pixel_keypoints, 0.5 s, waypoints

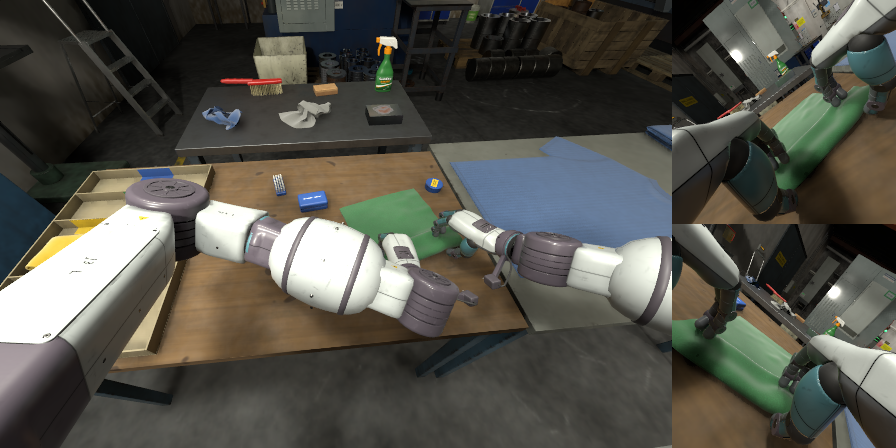R 302 48 699, -8 35 93, -41 -87 29, 41, tips 21 27 153, 30 89 155, 6 89 154. L 138 104 654, -7 40 91, 8 91 -40, 40, tips 21 -27 153, 30 -88 154, 6 -88 155. Base. Head -6 50. Camera 1406, 0 -64 -77

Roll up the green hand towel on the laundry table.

R632503505614541502601509506t500500500i500499500m501500500 L566537507554580501550541507t500500500i500500500m500500500 B500500500
